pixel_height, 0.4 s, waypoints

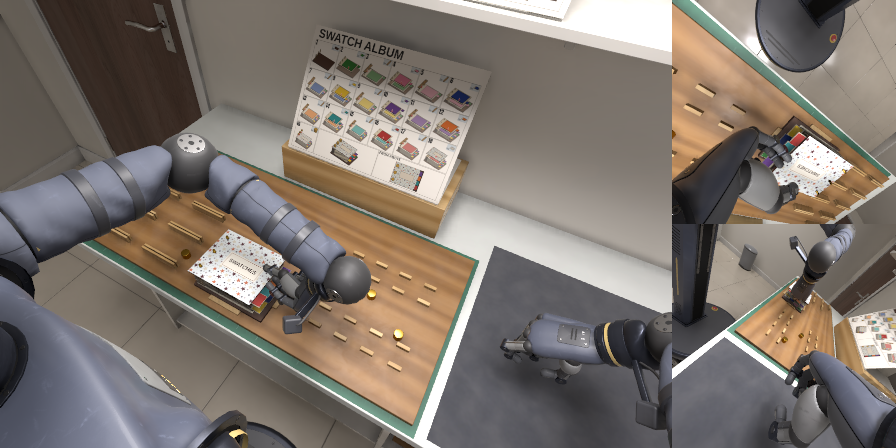R 349 633 233, 0 100 0, -88 0 48, 17, tips 17 24 107, 17 69 107, 6 43 74, -10 40 66, -21 39 60. L -105 636 406, -75 22 62, -16 -98 15, 28, tips 15 -25 124, 24 -68 125, 6 -68 125, -10 -42 59, -22 -41 54. Base. Camera 748, 3 76 65, 100 -3 0

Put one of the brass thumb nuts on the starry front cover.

R528367115500500500501t500499500i500501501m500500499r500500499l500500499 L286276136500500501505t500503500i500497500m501497500r500501505l500501504 B500500500
